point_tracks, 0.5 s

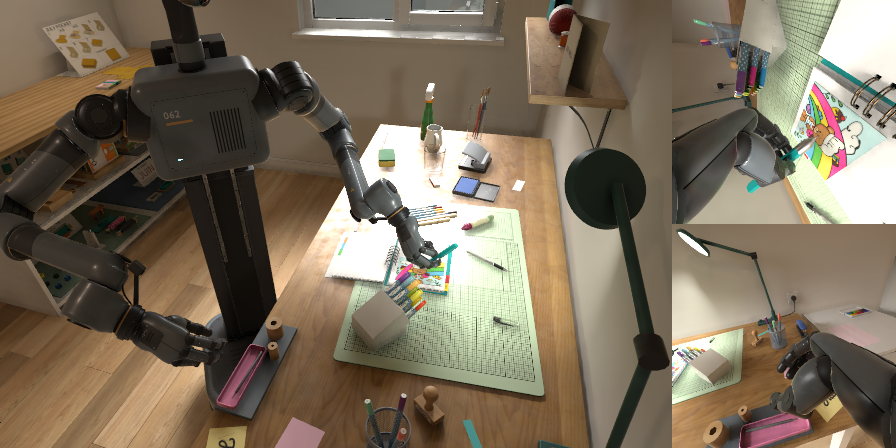R -240 223 856, 56 28 78, 67 40 -63, 30, tips 16 23 123, 26 70 125, 6 70 124, -13 40 67. L 260 92 1185, 81 42 42, 6 -76 64, 7, tips 17 -35 124, 25 -58 124, 6 -57 124, -14 -43 56. Base. Camera 863, -5 -80 -59
0: (156.3, 333.2, 0.763)
1: (204.5, 331.1, 0.872)
2: (217.4, 345.8, 0.840)
3: (0.016, 0.023, 0.123)
4: (0.026, 0.070, 0.125)
5: (0.006, 0.070, 0.124)
6: (-0.013, 0.040, 0.067)
10: (398.6, 239.4, 1.135)
11: (431.7, 253.5, 1.194)
12: (432.5, 261.6, 1.177)
13: (0.017, -0.035, 0.124)
14: (0.025, -0.058, 0.124)
15: (0.006, -0.057, 0.124)
16: (-0.014, -0.043, 0.056)
base: (0.000, 0.000, 0.000)

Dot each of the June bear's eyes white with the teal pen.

0: (156.2, 333.2, 0.763)
1: (204.5, 331.1, 0.872)
2: (217.3, 345.8, 0.840)
4: (0.026, 0.070, 0.124)
10: (395.7, 239.1, 1.137)
11: (428.9, 254.2, 1.193)
12: (429.5, 260.3, 1.181)
13: (0.021, -0.066, 0.109)
14: (0.023, -0.042, 0.118)
15: (0.006, -0.042, 0.117)
